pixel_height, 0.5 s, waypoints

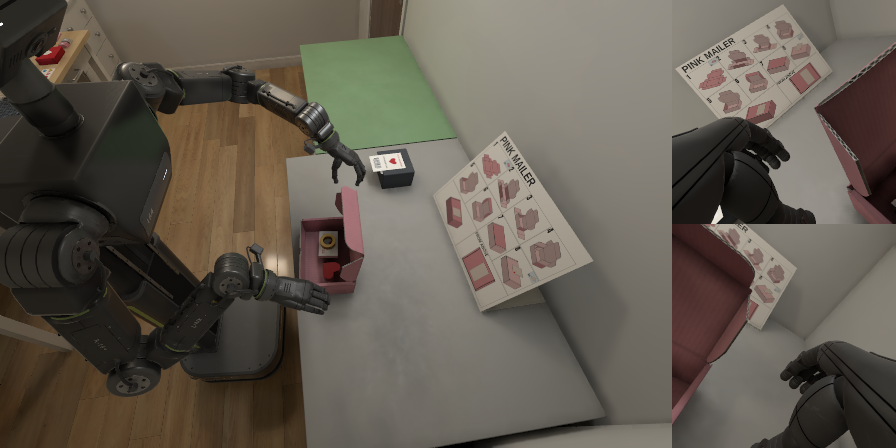R -77 700 266, 27 96 5, 95 -26 -15, 64, tips 13 1 104, 17 77 106, 3 77 106, -10 78 102, -23 76 91. L 15 694 622, -1 96 -27, -99 4 16, 50, tips 13 -8 105, 17 -70 105, 4 -71 105, -11 -72 102, -23 -73 91. Base. Camera 867, -2 83 56, 100 3 0

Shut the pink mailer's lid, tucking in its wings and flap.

R348297160524462500484t500512500i500494500m500495500r500493500l499496500 L349177171481518492501t500500500i501500500m500500500r500500500l500499501 B500500500
